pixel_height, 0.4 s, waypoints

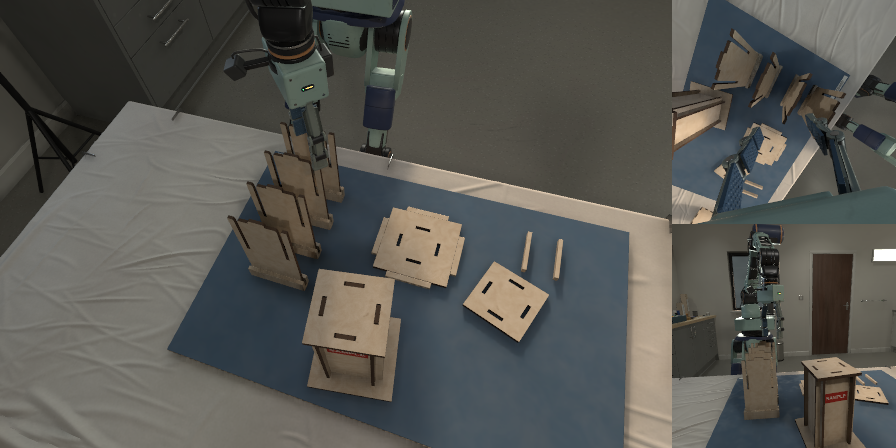R -88 557 514, 0 100 0, -39 0 92, 75. Base. Camera 838, -6 85 53, 100 8 0

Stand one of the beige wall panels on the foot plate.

R296151275500525500490 B500500500
